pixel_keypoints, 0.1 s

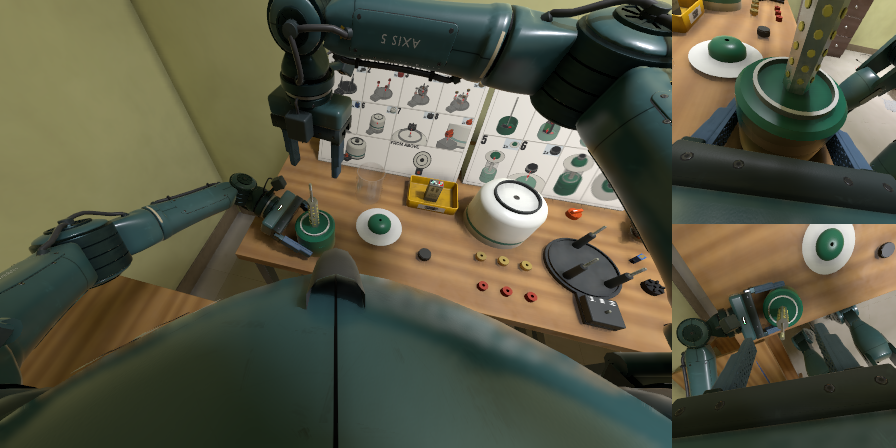R -37 -107 448, 0 57 82, 92 33 -23, 70. L -48 29 620, 84 53 9, -41 75 -52, 91. Base. Head 0 55. Camera 551, 0 -57 -82

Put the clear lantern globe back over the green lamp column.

R490289529467381523518401522 L437477500470541504488493496
